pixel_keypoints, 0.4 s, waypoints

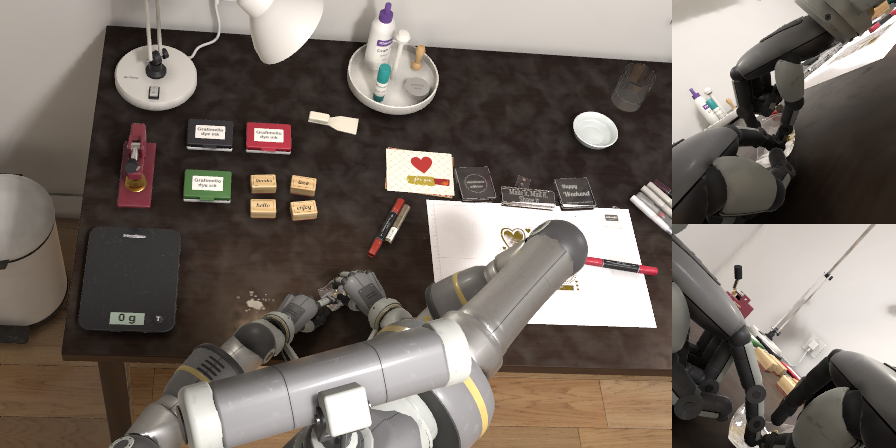R 5 125 1838, -43 5 90, -41 -90 -15, 3, tips 13 27 105, 14 49 105, 5 37 63, -8 34 55, -18 33 50. L -39 185 1835, 23 33 91, -50 84 -18, 0, tips 27 -65 80, 25 -94 101, 5 -33 54, -8 -32 50, -18 -32 46. Camera 2360, 12 -56 -82

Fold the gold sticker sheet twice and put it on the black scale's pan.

R537592496509596496505584497t501501500i500500501m500500500r500500499l500500500 L461622501475654501481640501t500500500i498504502m499500500r500500500l500501501
